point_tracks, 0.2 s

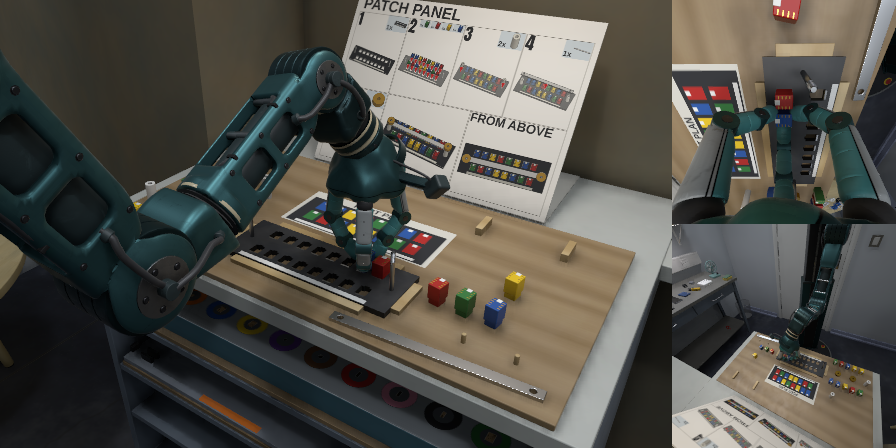R 36 37 773, 1 86 51, -90 23 -37, 14, tips 0 -17 151, 15 9 151, -10 6 149. Base. Camera 464, 0 -86 -51
0: (365.4, 165.9, 0.711)
1: (375.3, 248.9, 0.779)
2: (351.7, 255.4, 0.766)
3: (0.000, -0.017, 0.151)
4: (0.015, 0.009, 0.151)
5: (-0.010, 0.006, 0.149)
base: (0.000, 0.000, 0.000)

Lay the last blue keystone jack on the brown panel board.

0: (363.8, 161.1, 0.709)
1: (369.2, 246.1, 0.774)
2: (355.2, 249.9, 0.766)
3: (0.000, 0.001, 0.141)
4: (-0.007, -0.005, 0.136)
5: (0.004, -0.003, 0.140)
base: (0.000, 0.000, -0.001)
